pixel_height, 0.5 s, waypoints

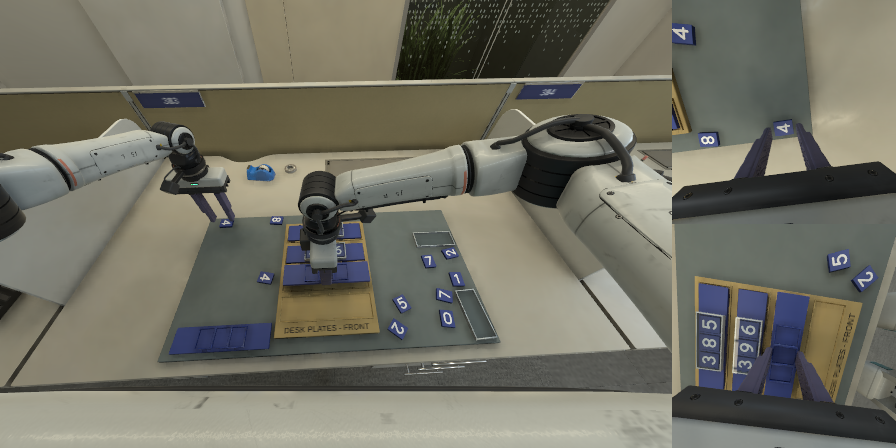R -25 508 250, 0 100 0, 5 0 -100, 44. L -347 524 437, 0 100 -1, -100 0 -6, 44. Base. Head 0 52. Camera 575, 0 79 61, 100 0 0

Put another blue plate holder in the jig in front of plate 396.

R325272056500500500494 L222217041501500500500 B500500500
